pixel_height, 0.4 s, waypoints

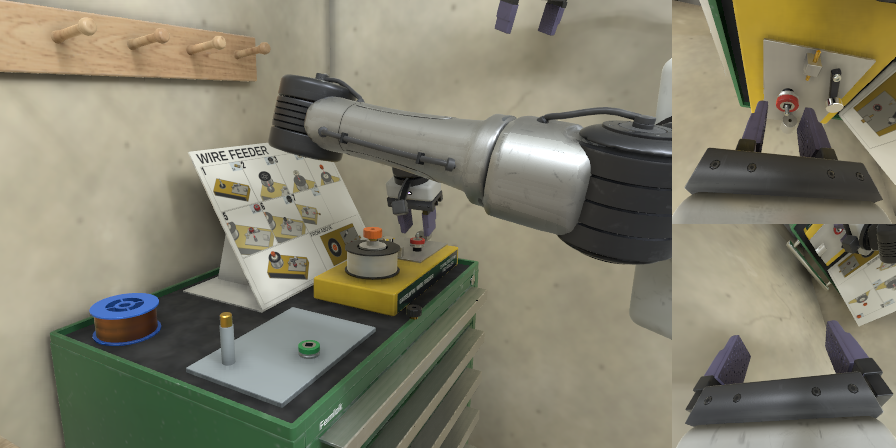R 362 -133 1039, -12 94 32, -93 1 -38, 94. L 163 247 1006, 17 95 25, -84 0 54, 39. Base. Camera 351, 0 23 97, 100 1 0

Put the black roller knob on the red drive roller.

R525025484499500501500 L419225125491447502500 B500500500
